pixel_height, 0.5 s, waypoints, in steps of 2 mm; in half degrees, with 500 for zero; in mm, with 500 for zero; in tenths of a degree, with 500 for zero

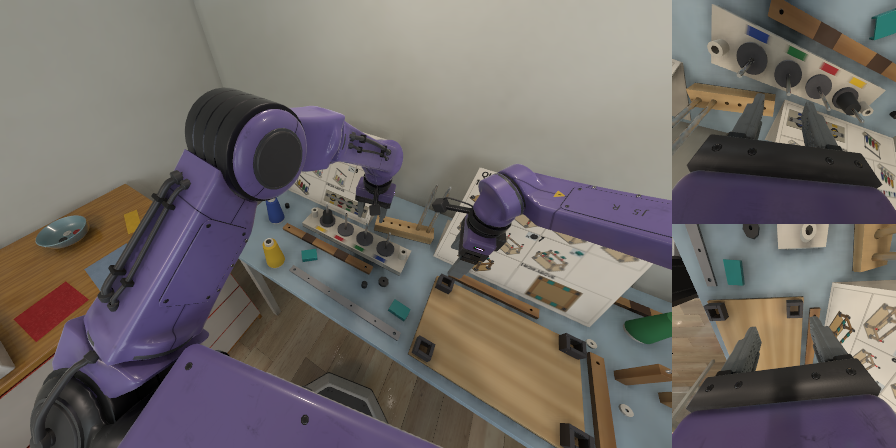R 289 460 280, 0 100 0, 40 0 92, 69. L 106 494 454, 2 99 10, -94 -1 34, 53. Base. Camera 1442, 0 77 64, 100 0 0

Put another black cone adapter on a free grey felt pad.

R457258491500500500500 L371214474500500500500 B500500388
